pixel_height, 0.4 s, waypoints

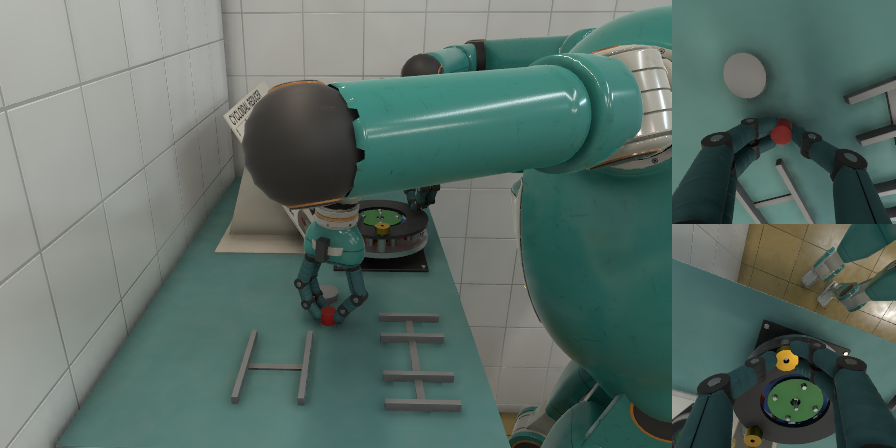R 152 362 962, 0 100 0, 36 0 -93, 14, tips 0 -15 144, 12 14 145, -12 17 146. L -10 430 679, -6 100 4, 87 7 -49, 14, tips 0 16 146, 12 -16 146, -12 -15 147. Base. Camera 452, 0 39 92, 100 0 0

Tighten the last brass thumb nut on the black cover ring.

R415198091501606500486t500524487i500482493m500478490 L329308022500500500487t500489495i500509497m500509497 B500500500
